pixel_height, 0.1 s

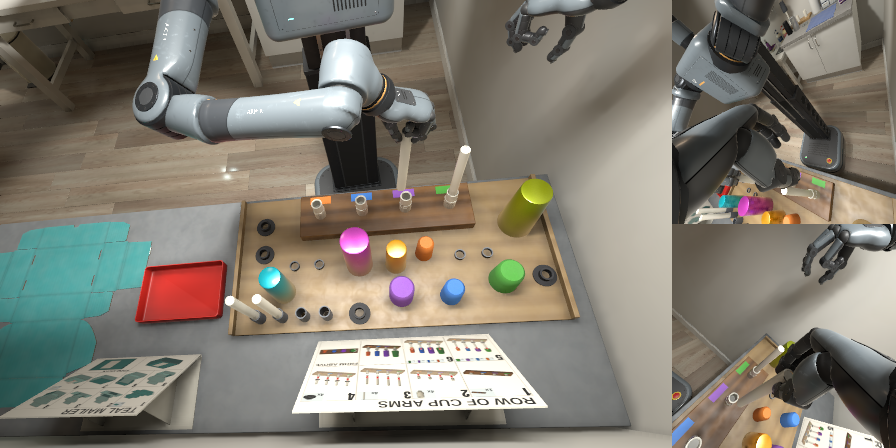R 61 566 458, -1 100 0, 98 1 18, 12, tips 17 31 123, 25 60 125, 6 60 124, -14 43 56. L 292 477 551, 0 100 -2, 71 -1 -71, 42, tips 17 -17 124, 26 -76 125, 6 -76 125, -13 -41 67. Base. Camera 948, -12 89 43, 99 14 0

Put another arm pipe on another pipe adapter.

R412138346501493500488t504527489i499485494m500488494r500500501 L536046472500500500501t500500500i500499500m500500500r500500500 B500500500
